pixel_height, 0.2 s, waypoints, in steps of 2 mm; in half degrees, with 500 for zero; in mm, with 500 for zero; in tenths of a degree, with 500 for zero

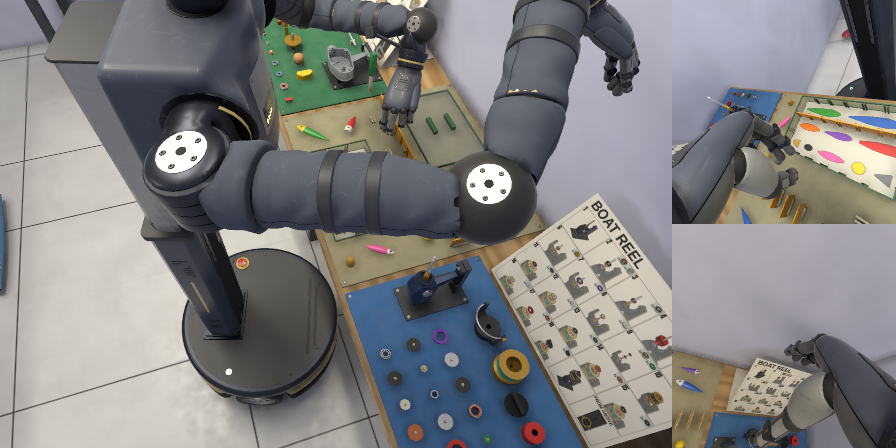R 370 459 553, 0 100 0, 100 0 -1, 96, tips 15 -12 123, 21 106 124, 4 106 125, -13 107 122, -28 104 102. L 151 795 776, 3 100 0, 35 -1 94, 15, tips 15 -32 125, 24 -62 126, 6 -62 126, -10 -40 66, -22 -40 59. Base. Camera 1764, 2 85 53, 100 -3 0

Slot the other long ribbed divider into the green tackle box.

R573075652 L400113484500467501501t500500500i500500500m500500500r500500500l500500500 B500500500
